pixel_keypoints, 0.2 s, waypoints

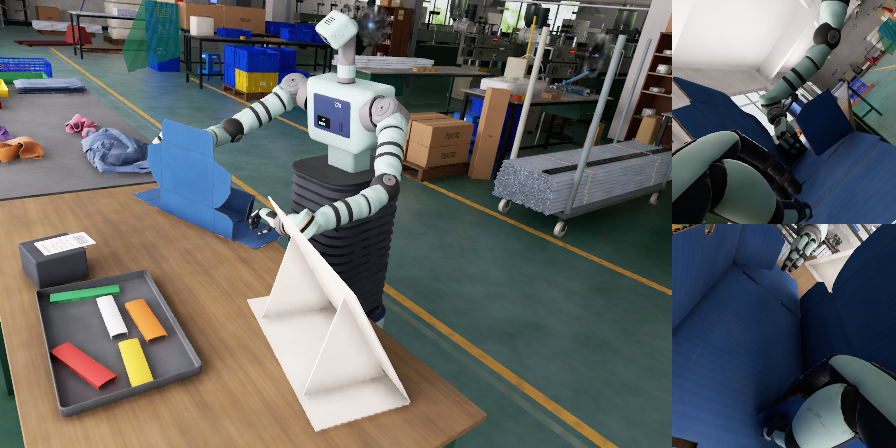R -517 -69 1622, -12 91 39, 53 39 -75, 0, tips 14 32 104, 17 41 104, 4 41 104. L -238 14 1471, -58 52 62, 58 80 -12, 7, tips 15 -27 105, 18 -47 105, 4 -47 105. Base. Camera 1462, 10 -91 -40

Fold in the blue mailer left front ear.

R343419502343469502345472502t505535478i498479487m501488493 L444479489423510493421502492t498495499i499501500m499499500 B500500500
